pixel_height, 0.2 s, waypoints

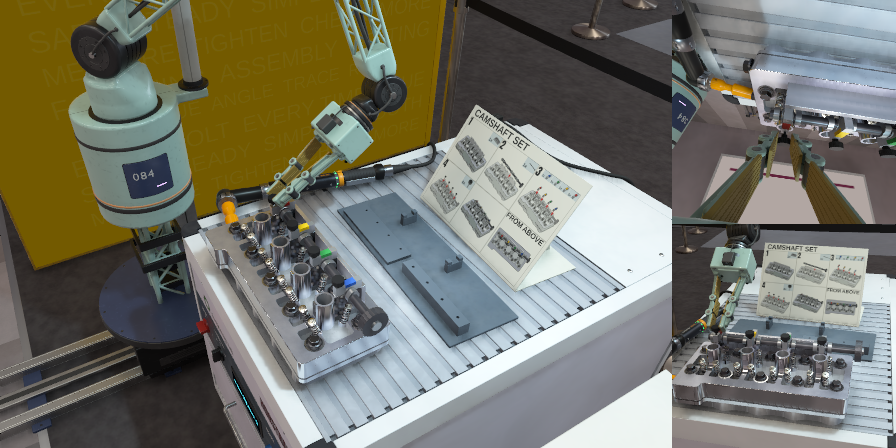R -131 799 1104, -71 57 -40, 49 1 -87, 24. Camera 995, 0 63 78, 100 0 0

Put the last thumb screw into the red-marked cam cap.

R280192195500500500476
